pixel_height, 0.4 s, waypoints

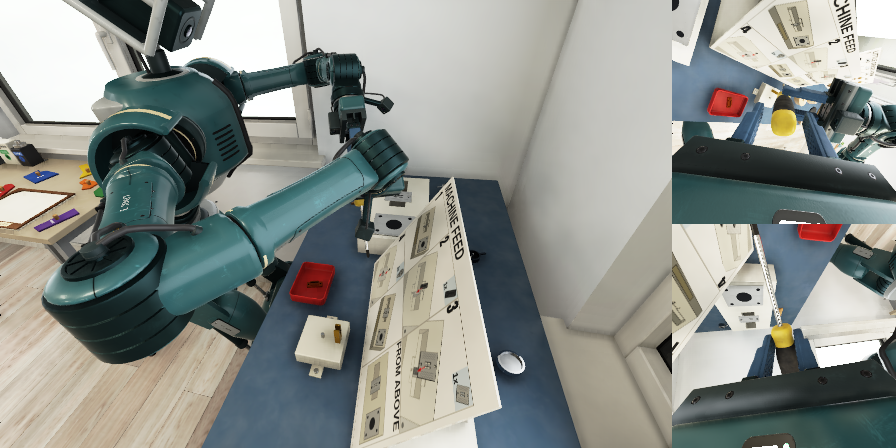R 26 329 507, -8 70 71, -99 0 -11, 27. L 22 290 553, 7 71 -71, 8 -71 -70, 55. Base. Camera 577, -4 62 79, 100 7 0

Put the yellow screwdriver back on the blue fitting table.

R360194249500500500473 L353145317500500499500 B500500500
